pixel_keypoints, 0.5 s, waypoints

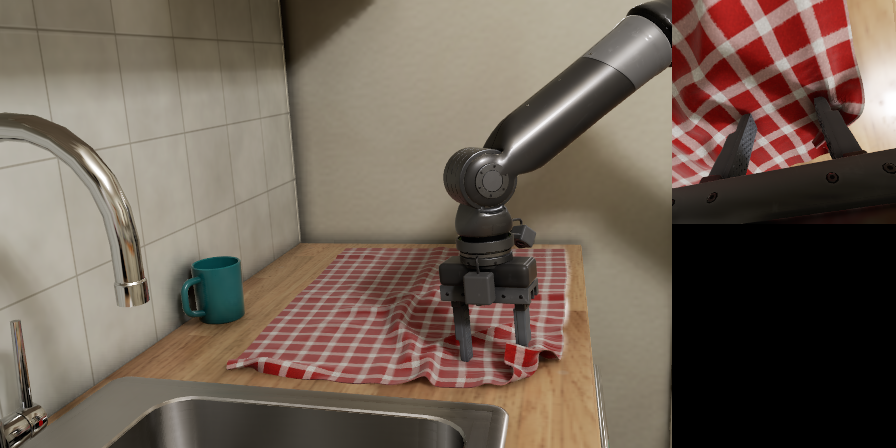R 200 163 862, 12 98 18, 86 -1 -51, 62. Camera 369, -7 -97 -21

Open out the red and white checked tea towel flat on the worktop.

R664557488625688500718702479
